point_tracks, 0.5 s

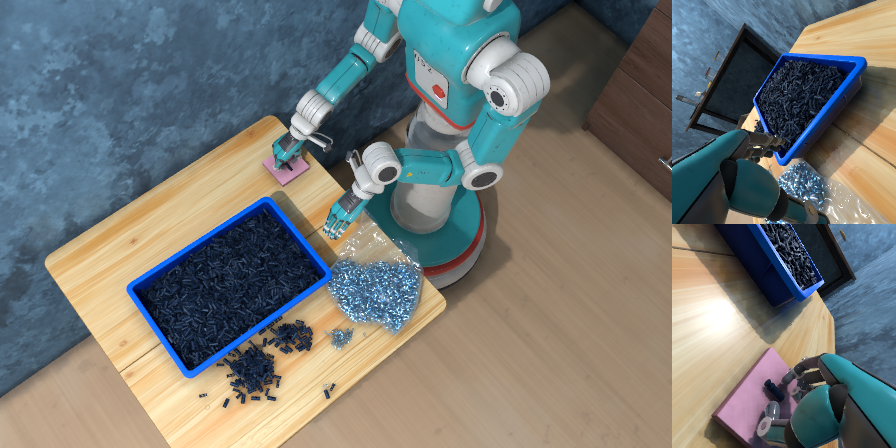R -106 -130 1523, -3 44 90, -81 51 -28, 11, tips 11 16 72, 11 46 73, 4 29 49, -6 26 44, -14 26 39. L 11 -10 1348, -3 44 90, 77 -56 30, 63, tips 10 8 81, 14 -69 82, 3 -70 83, -8 -70 80, -19 -69 68. Camera 1818, 3 -44 -90
0: (285.3, 134.6, 1.415)
1: (292.8, 161.1, 1.527)
2: (281.2, 167.9, 1.519)
3: (0.011, 0.016, 0.072)
4: (0.011, 0.046, 0.073)
5: (0.004, 0.029, 0.049)
6: (-0.006, 0.026, 0.044)
7: (-0.014, 0.026, 0.039)
10: (343.3, 188.4, 1.240)
11: (356.9, 206.2, 1.360)
12: (324.3, 229.9, 1.335)
13: (0.010, 0.008, 0.081)
14: (0.014, -0.069, 0.082)
15: (0.003, -0.070, 0.083)
16: (-0.008, -0.070, 0.080)
17: (-0.019, -0.069, 0.068)

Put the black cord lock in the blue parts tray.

0: (285.8, 136.2, 1.420)
1: (293.0, 162.7, 1.532)
2: (282.0, 169.1, 1.524)
3: (0.011, 0.019, 0.072)
4: (0.011, 0.044, 0.073)
6: (-0.007, 0.026, 0.044)
7: (-0.015, 0.026, 0.039)
10: (343.3, 188.5, 1.240)
11: (356.8, 206.3, 1.361)
12: (324.2, 230.0, 1.335)
